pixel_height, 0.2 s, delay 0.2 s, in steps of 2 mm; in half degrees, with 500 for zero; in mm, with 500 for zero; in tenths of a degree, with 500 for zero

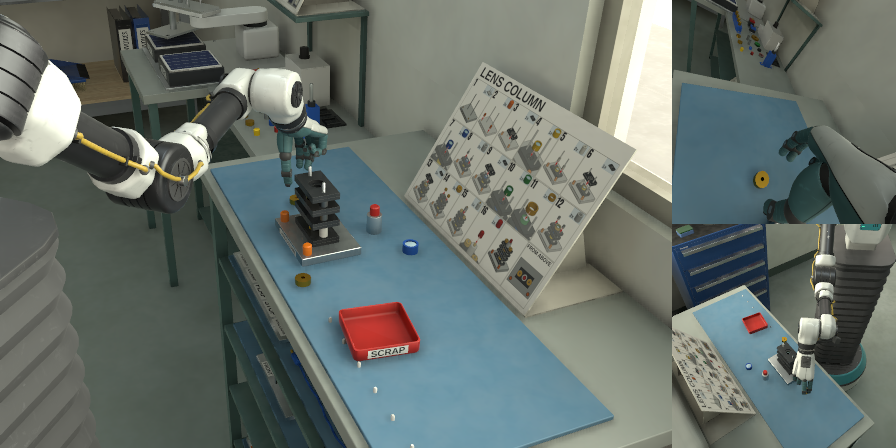R -69 639 1283, 0 100 0, 35 0 94, 59, tips 15 10 124, 24 84 126, 7 83 126, -10 40 66, -22 39 60. Base. Camera 1593, 1 51 86, 100 -1 0

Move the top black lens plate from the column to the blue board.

R300151504500537500499t500500500i500500500m500500500r500500499l500500500 B500500500
